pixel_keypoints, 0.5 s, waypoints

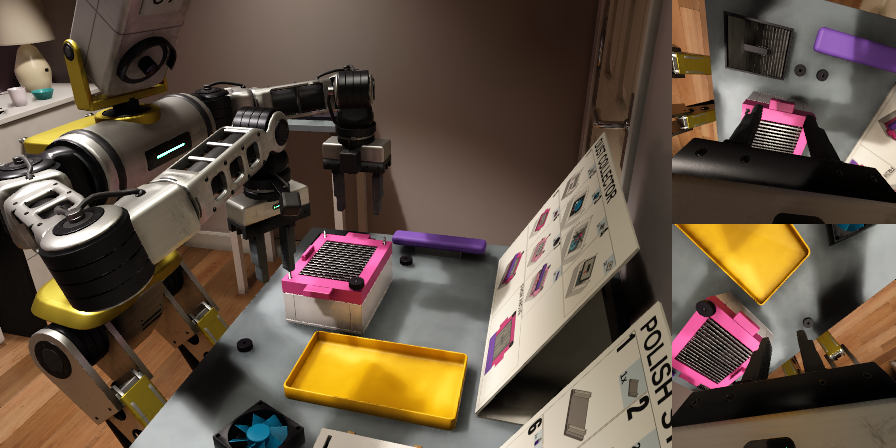R -90 65 844, 5 91 42, -76 31 -57, 36. L 42 -34 1033, 6 90 43, 93 10 -34, 58. Base. Camera 1351, -6 -90 -43

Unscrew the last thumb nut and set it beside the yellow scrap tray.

R463440503487550487450556521 L519376500 B500500500
